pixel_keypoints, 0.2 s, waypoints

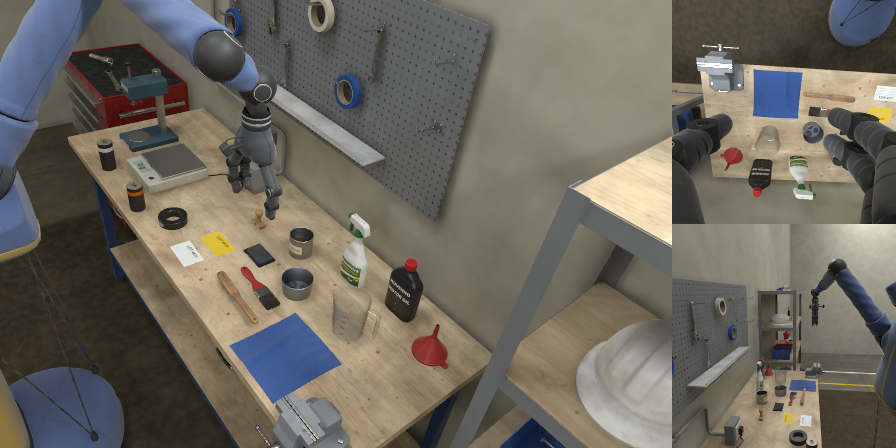R -184 -65 1174, -11 78 61, -62 -54 57, 97, tips 0 -65 177, 15 54 178, -15 54 178. Camera 1298, 10 -79 -61

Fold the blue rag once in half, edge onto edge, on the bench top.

R430417534441499537418466527t500509500i500488494m500488494
